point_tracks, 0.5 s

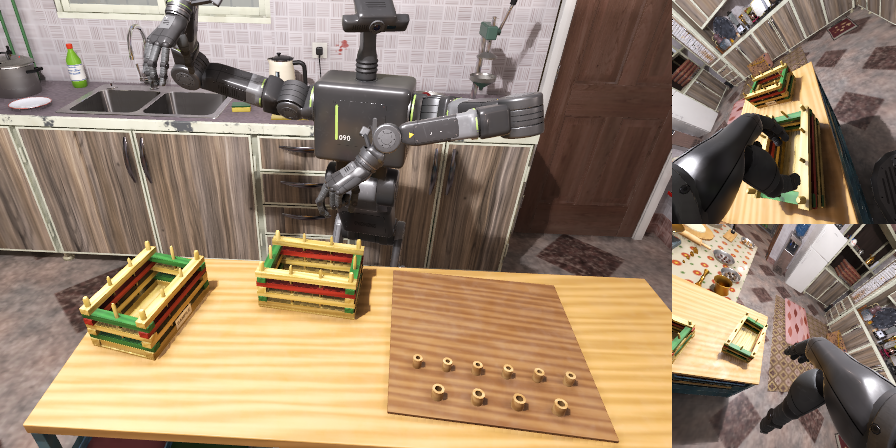R -403 -376 1140, -1 84 54, -39 49 -78, 96, tips 15 -12 123, 21 106 124, 4 106 125, -13 107 122, -28 104 102. L 6 -38 1156, -6 83 56, 96 -11 26, 52, tips 15 -13 124, 23 -81 125, 6 -81 125, -10 -40 66, -22 -39 59. Base. Camera 806, 2 -84 -54
0: (166.5, 22.7, 1.075)
1: (190.3, 68.9, 1.185)
2: (159.6, 79.7, 1.095)
3: (0.015, -0.012, 0.123)
4: (0.021, 0.106, 0.124)
5: (0.004, 0.106, 0.125)
6: (-0.013, 0.107, 0.122)
7: (-0.028, 0.104, 0.102)
10: (340.4, 166.2, 1.089)
11: (350.9, 206.8, 1.165)
12: (323.9, 209.8, 1.146)
13: (0.015, -0.013, 0.124)
14: (0.023, -0.081, 0.125)
15: (0.006, -0.081, 0.125)
16: (-0.010, -0.040, 0.066)
17: (-0.022, -0.039, 0.059)
base: (0.000, 0.000, 0.000)

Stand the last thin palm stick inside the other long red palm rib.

0: (167.3, 22.3, 1.076)
1: (190.8, 68.5, 1.186)
2: (160.2, 79.3, 1.096)
10: (360.5, 140.9, 1.108)
11: (377.2, 181.8, 1.190)
12: (335.1, 185.8, 1.159)
13: (0.015, 0.012, 0.123)
14: (0.023, -0.105, 0.125)
15: (0.007, -0.106, 0.125)
16: (-0.010, -0.040, 0.065)
17: (-0.021, -0.039, 0.059)
